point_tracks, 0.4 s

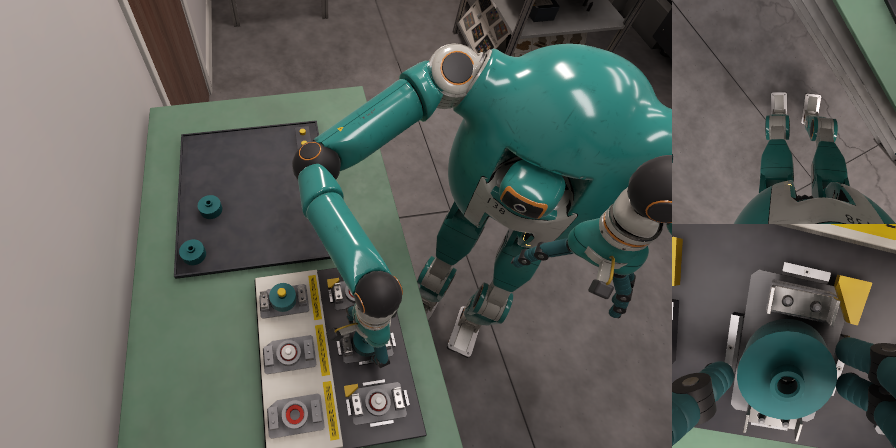R 63 232 875, -1 53 85, -41 -78 48, 59, tips 0 -38 145, 12 38 147, -12 39 147. L 353 88 665, 0 53 85, -87 -42 26, 126, tips 0 75 145, 12 -74 147, -12 -74 147. Base. Camera 916, 1 -53 -85
0: (371.4, 318.7, 0.773)
1: (375.4, 357.5, 0.856)
2: (357.8, 321.7, 0.894)
3: (0.000, -0.038, 0.145)
4: (0.012, 0.038, 0.147)
5: (-0.012, 0.039, 0.147)
10: (609.8, 241.5, 0.564)
11: (520.2, 259.8, 0.684)
12: (617.4, 303.0, 0.646)
13: (0.000, 0.075, 0.145)
14: (0.012, -0.074, 0.147)
15: (-0.012, -0.074, 0.147)
base: (0.000, 0.000, 0.000)

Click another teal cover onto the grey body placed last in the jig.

0: (363.2, 306.9, 0.754)
1: (368.8, 349.1, 0.836)
2: (349.8, 310.3, 0.877)
3: (0.000, -0.042, 0.145)
4: (0.012, 0.040, 0.147)
5: (-0.012, 0.041, 0.147)
10: (609.5, 241.9, 0.564)
11: (520.1, 260.0, 0.684)
12: (617.2, 303.3, 0.647)
